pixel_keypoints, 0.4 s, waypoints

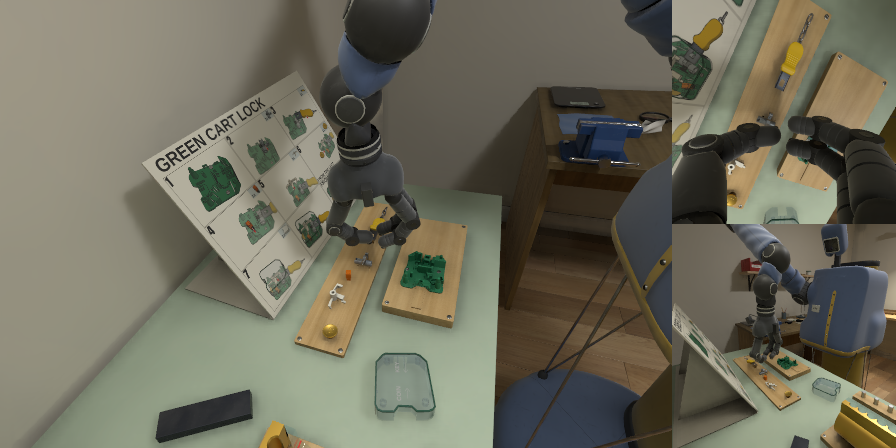R 69 27 624, 19 70 69, 98 -16 -12, 6, tips 0 -15 158, 15 14 160, -15 14 160. Camera 475, -8 -78 -62

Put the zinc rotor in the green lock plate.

R516447527518526524535522523t500500500i500500500m500500500
